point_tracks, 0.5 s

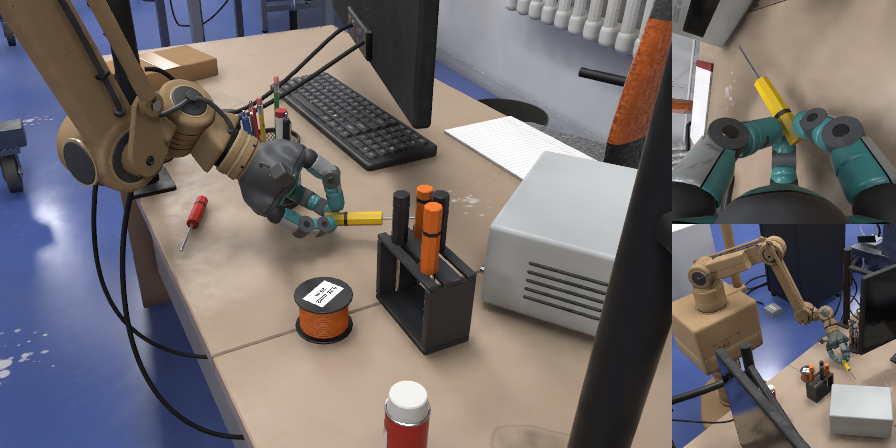R -10 -19 844, 83 49 28, -56 70 44, 12, tips 0 -13 115, 17 10 119, -15 9 121. Camera 468, -1 -86 -52
0: (247.3, 160.1, 0.811)
1: (334.0, 199.2, 0.837)
2: (320.1, 216.8, 0.851)
3: (0.000, -0.013, 0.115)
4: (0.017, 0.010, 0.119)
5: (-0.015, 0.009, 0.121)

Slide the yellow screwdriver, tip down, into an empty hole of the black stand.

0: (246.1, 145.4, 0.801)
1: (331.3, 188.7, 0.829)
2: (322.6, 200.0, 0.838)
4: (0.007, 0.004, 0.112)
5: (-0.004, 0.002, 0.114)
